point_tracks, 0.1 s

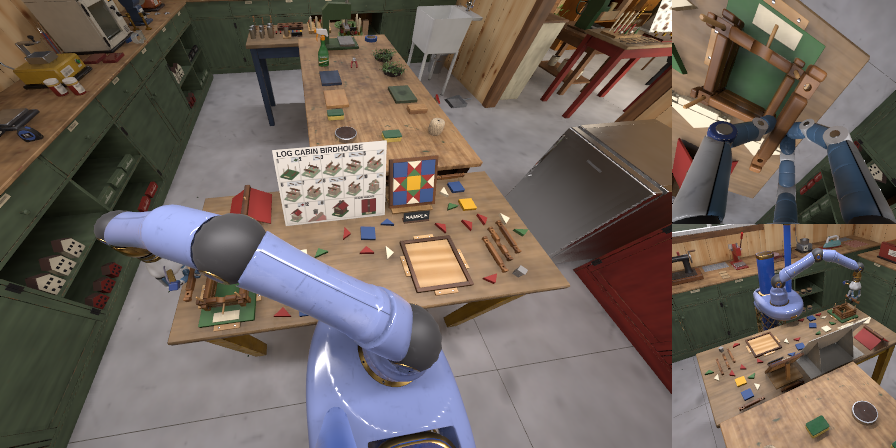R -428 152 658, 2 57 82, -99 12 -6, 9, tips 0 -18 145, 6 8 141, -5 8 142. Base. Head -8 55. Camera 768, 0 -57 -82
0: (162.4, 256.6, 0.559)
1: (194.1, 274.1, 0.659)
2: (184.1, 275.4, 0.657)
3: (0.000, -0.018, 0.145)
4: (0.006, 0.008, 0.141)
5: (-0.005, 0.008, 0.142)
base: (0.000, 0.000, 0.000)
head: (-0.140, 0.961)

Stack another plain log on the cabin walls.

0: (164.8, 257.6, 0.564)
1: (197.4, 274.6, 0.663)
2: (184.6, 276.2, 0.661)
3: (0.000, 0.010, 0.128)
4: (-0.017, -0.010, 0.120)
5: (0.018, -0.010, 0.120)
head: (-0.141, 0.960)
